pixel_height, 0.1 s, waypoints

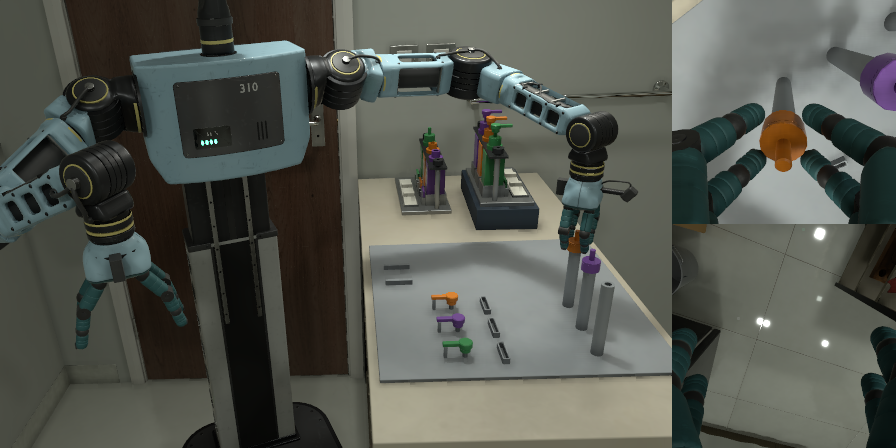R -306 472 714, 0 100 0, 94 0 34, 112, tips 19 -66 131, 19 66 131, -19 66 131, -19 -66 131. L 449 561 1075, 0 100 0, -52 0 -85, 24, tips 19 20 131, 19 -20 131, -19 -21 131, -19 20 131. Base. Camera 720, -2 43 90, 100 4 0

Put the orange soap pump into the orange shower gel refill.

R130321247500500500500 L576239159500500501494t500497500i500503500m500503500r500497500 B500500500
